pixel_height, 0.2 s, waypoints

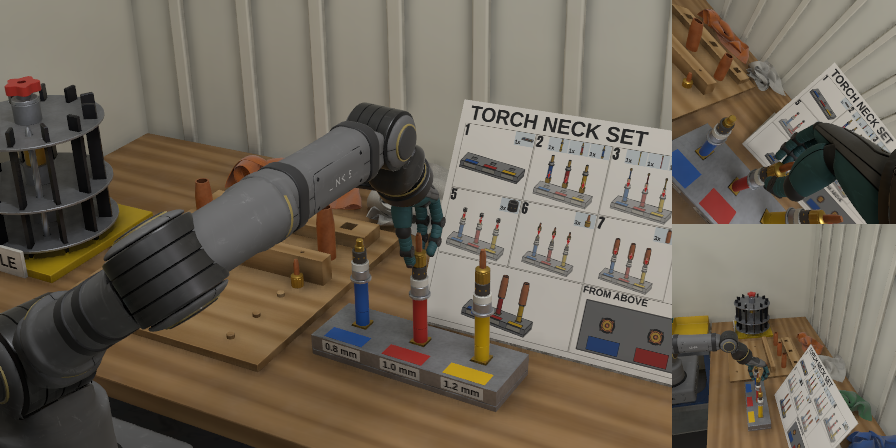R 67 636 1192, 0 100 -2, 51 2 86, 24, tips 13 21 105, 18 57 105, 3 57 106. Base. Camera 792, -2 45 89, 100 5 0

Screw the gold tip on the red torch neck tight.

R418253154502417502499t500499500i500499500m500500500 B500500500
